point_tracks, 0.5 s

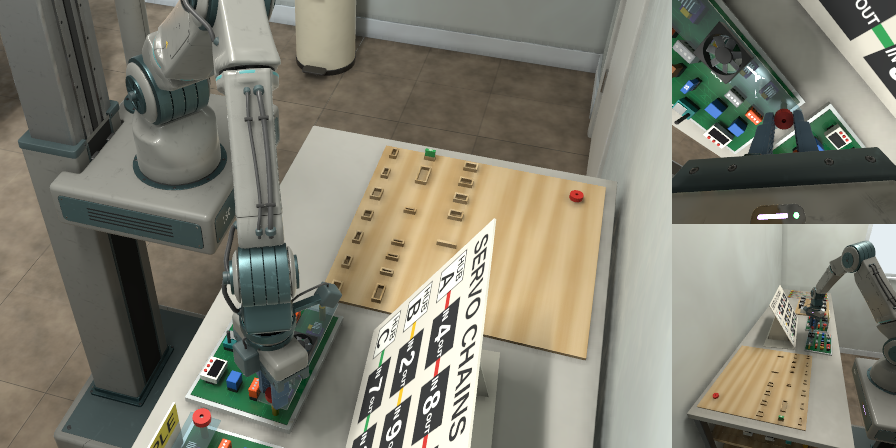R -84 225 1121, 0 74 67, 57 55 -61, 22. Base. Camera 1835, 0 -74 -67
0: (267.8, 331.5, 1.041)
1: (264.2, 379.6, 1.134)
2: (280.8, 400.7, 1.108)
base: (0.000, 0.000, 0.000)

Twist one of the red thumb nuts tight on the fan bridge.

0: (268.8, 331.4, 1.041)
1: (277.6, 384.9, 1.128)
2: (268.5, 394.9, 1.115)
